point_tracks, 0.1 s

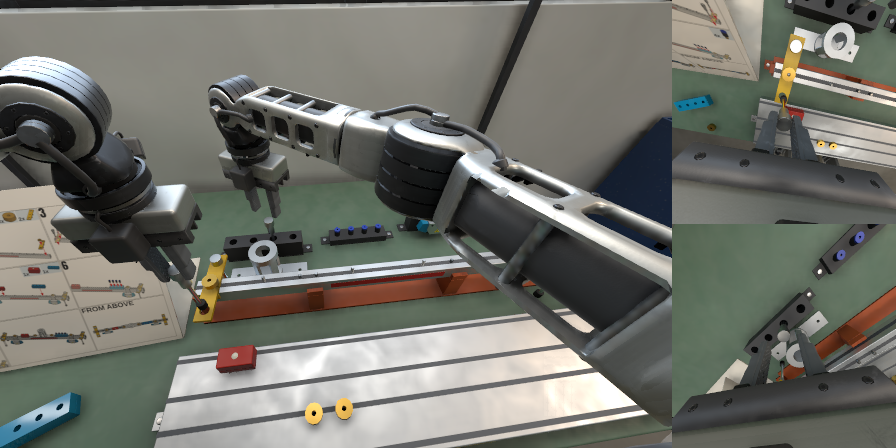R -144 -34 530, 0 70 72, 92 28 -28, 38. L -212 61 344, 0 70 72, 99 -9 9, 19. Base. Head -7 46. Camera 502, 0 -70 -72
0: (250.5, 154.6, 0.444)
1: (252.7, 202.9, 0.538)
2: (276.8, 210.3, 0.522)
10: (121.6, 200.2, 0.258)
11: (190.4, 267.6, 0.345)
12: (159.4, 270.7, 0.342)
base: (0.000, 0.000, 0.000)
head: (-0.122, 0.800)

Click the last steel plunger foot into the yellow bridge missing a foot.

0: (252.2, 160.2, 0.452)
1: (254.0, 206.7, 0.546)
2: (277.7, 214.2, 0.530)
10: (121.9, 199.9, 0.258)
11: (183.2, 268.1, 0.344)
12: (167.2, 269.7, 0.343)
